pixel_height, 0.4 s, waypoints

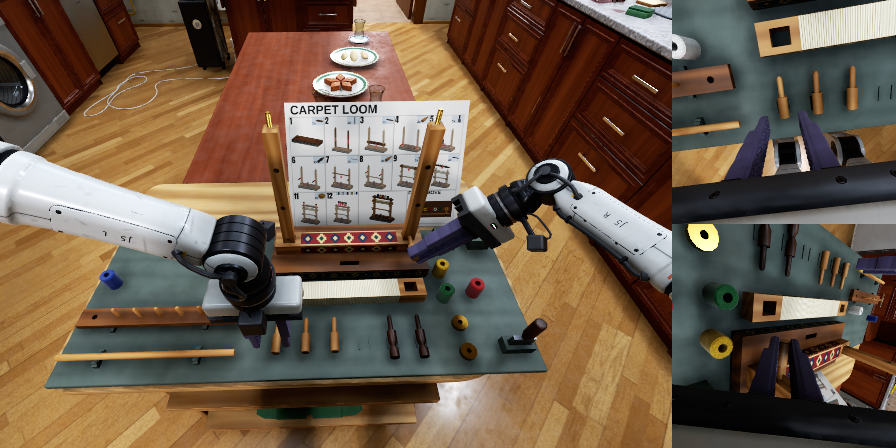R 167 519 374, -71 71 -4, -71 -71 0, 15. L -113 542 210, 0 100 -1, 100 0 4, 40. Base. Head 0 49. Camera 613, 0 75 66, 100 0 0

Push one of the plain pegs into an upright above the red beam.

R416250093500500499493 L271339062500500500500 B500500500
